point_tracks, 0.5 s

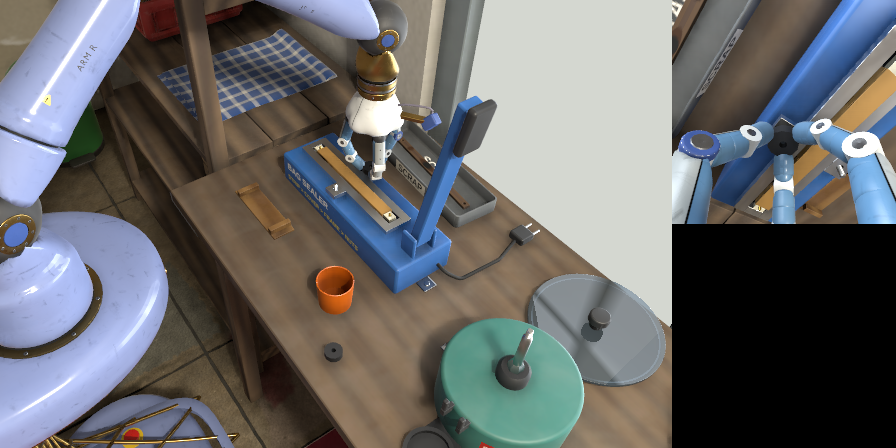R 59 -99 1020, -1 68 73, -77 46 -44, 20, tips 0 -19 145, 15 8 146, -16 9 146. Base. Camera 1562, 0 -69 -73
0: (374.2, 105.2, 0.933)
1: (379.0, 159.2, 1.029)
2: (361.1, 169.1, 1.012)
3: (0.000, -0.019, 0.145)
4: (0.015, 0.008, 0.146)
5: (-0.016, 0.009, 0.146)
base: (0.000, 0.000, 0.000)

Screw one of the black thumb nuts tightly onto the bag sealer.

0: (373.4, 104.4, 0.933)
1: (376.3, 161.5, 1.024)
2: (362.5, 165.2, 1.017)
3: (0.000, -0.010, 0.142)
4: (0.002, 0.005, 0.140)
5: (-0.005, -0.001, 0.139)
